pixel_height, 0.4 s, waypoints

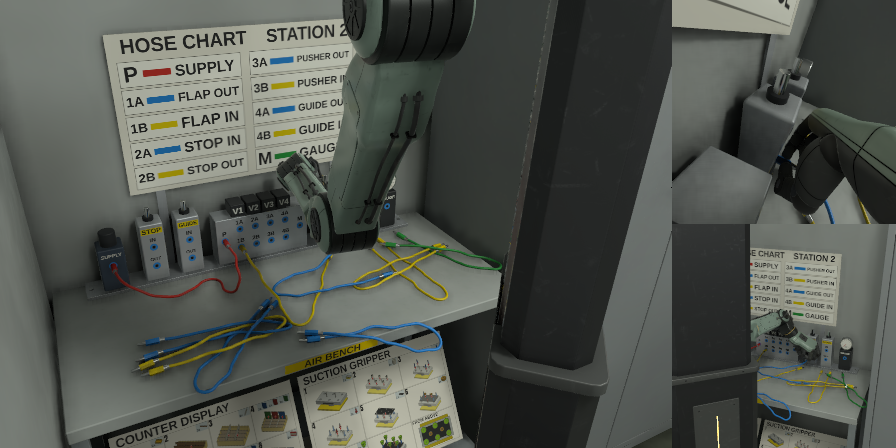R -8 695 1295, -12 96 25, 90 0 43, 0, tips 21 45 127, 24 68 131, 8 54 76, -13 51 67. Base. Camera 733, 0 46 89, 100 0 0

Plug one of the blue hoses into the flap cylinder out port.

R330231039501499501501t505521487i505479485m500499501r500500500 B500500500
